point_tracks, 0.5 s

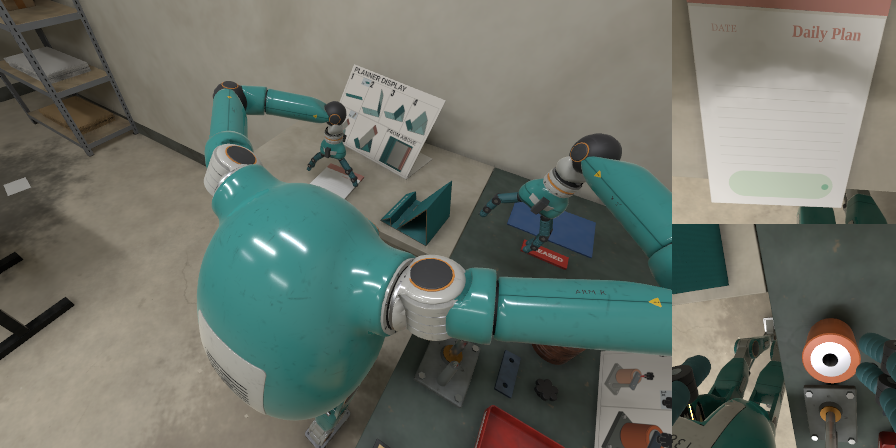R 399 10 753, -23 56 80, 75 62 -22, 104, tips 0 -61 145, 12 60 147, -12 60 147. L -13 -169 1142, -4 69 72, 86 39 -32, 126, tips 0 92 135, 12 -89 137, -12 -90 137. Base. Camera 1633, 4 -68 -73
0: (545.0, 194.8, 0.657)
1: (483.8, 210.8, 0.767)
2: (530.1, 244.3, 0.739)
3: (0.000, -0.061, 0.145)
4: (0.012, 0.060, 0.147)
5: (-0.012, 0.060, 0.147)
10: (332.4, 145.8, 1.055)
11: (349.4, 182.4, 1.118)
12: (313.8, 168.2, 1.165)
13: (0.000, 0.092, 0.135)
14: (0.012, -0.089, 0.137)
15: (-0.012, -0.090, 0.137)
base: (0.000, 0.000, 0.000)

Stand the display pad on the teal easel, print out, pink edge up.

0: (544.9, 194.8, 0.657)
1: (483.7, 210.8, 0.767)
2: (530.0, 244.3, 0.739)
3: (0.000, -0.061, 0.146)
4: (0.012, 0.060, 0.146)
10: (331.7, 158.0, 1.087)
11: (348.2, 193.0, 1.150)
12: (313.8, 178.7, 1.198)
13: (0.000, 0.089, 0.137)
14: (0.012, -0.088, 0.138)
15: (-0.012, -0.088, 0.137)
